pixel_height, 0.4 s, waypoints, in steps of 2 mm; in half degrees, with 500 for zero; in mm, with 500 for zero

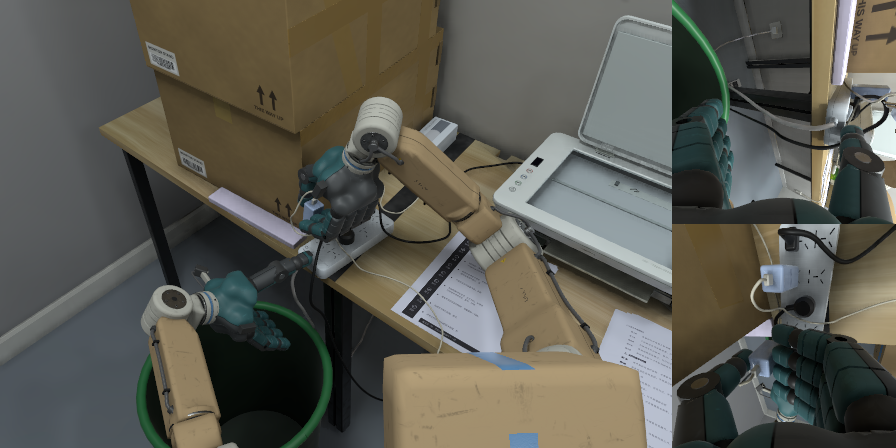R -31 760 804, -35 92 19, 60 37 -71, 24, tips 0 -55 181, 43 -5 174, 14 -5 174, -14 -5 174, -43 -5 174. L -114 922 741, 70 49 52, 40 -87 29, 156, tips 0 96 180, 43 -93 183, 14 -93 183, -14 -93 183, -43 -93 183. Camera 1632, -1 69 72, 100 1 0

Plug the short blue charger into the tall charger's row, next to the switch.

R322221431500500499485t500525497i500489493m500489493r500489493l500489493 L284298352498500502493t500489505
